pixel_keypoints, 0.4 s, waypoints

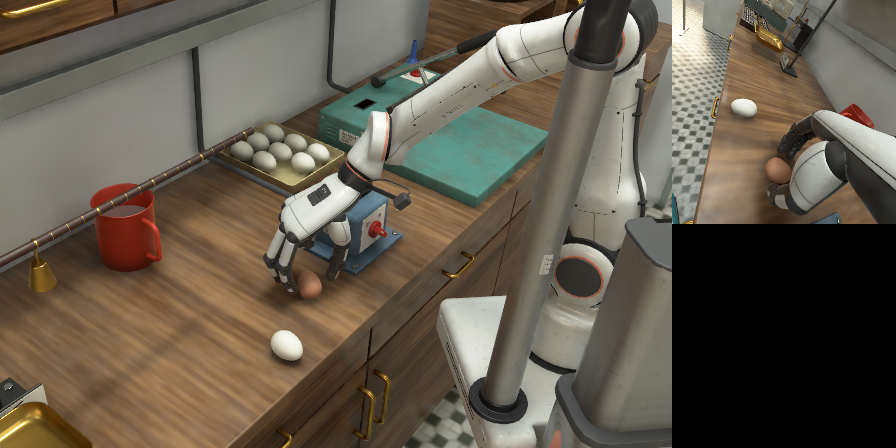R -45 95 1336, -5 81 58, -94 16 -31, 57, tips 21 29 177, 34 107 178, 9 107 178, -14 57 93, -30 55 84. Camera 1756, 6 -81 -59

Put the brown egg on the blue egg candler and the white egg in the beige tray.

R477505506495577506453589505t500498500i500499500m500499500r500500500l501500501
